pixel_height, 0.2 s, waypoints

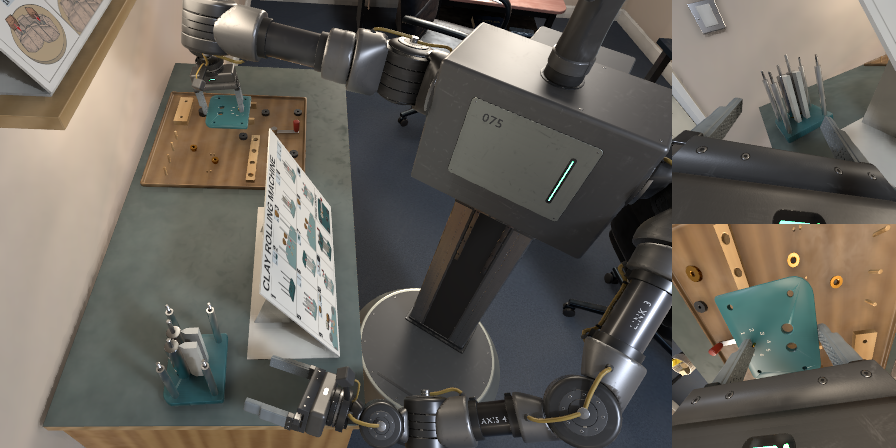R -258 794 1058, 12 99 1, -99 12 -4, 89. L -69 799 297, -95 0 30, 26 50 83, 110. Base. Camera 920, 5 77 64, 100 -7 0

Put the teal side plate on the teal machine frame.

R220114135499499500490 L265382121 B500500500
